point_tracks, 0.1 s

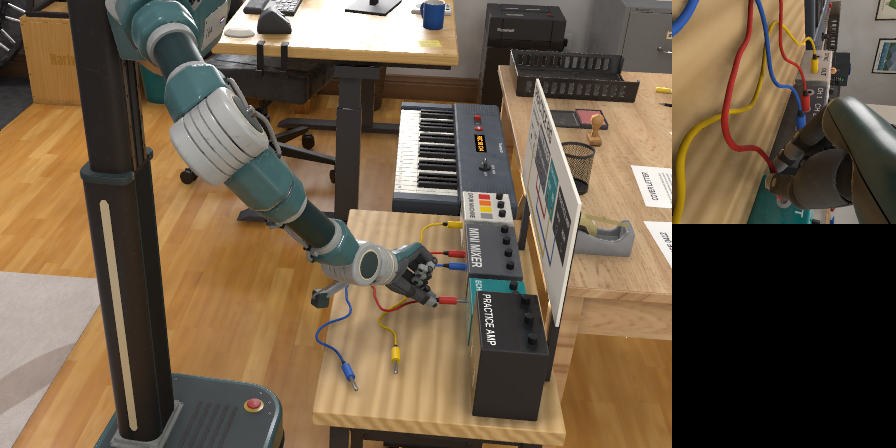R 161 125 1411, 73 60 33, 6 -54 84, 0, tips 15 38 126, 16 56 127, 6 43 75, -10 40 66, -21 39 59. Base. Camera 832, 2 -87 -49
0: (379.0, 254.5, 1.371)
1: (428.7, 299.1, 1.403)
2: (428.4, 291.9, 1.419)
3: (0.015, 0.038, 0.126)
4: (0.016, 0.056, 0.127)
5: (0.006, 0.043, 0.075)
6: (-0.010, 0.040, 0.066)
7: (-0.021, 0.039, 0.059)
base: (0.000, 0.000, 0.000)

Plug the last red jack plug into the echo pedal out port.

0: (380.7, 254.0, 1.370)
1: (430.4, 298.6, 1.402)
2: (430.1, 291.4, 1.418)
3: (0.016, 0.051, 0.122)
4: (0.018, 0.043, 0.123)
5: (0.006, 0.043, 0.072)
6: (-0.010, 0.040, 0.064)
7: (-0.021, 0.039, 0.058)
base: (0.000, 0.000, 0.001)
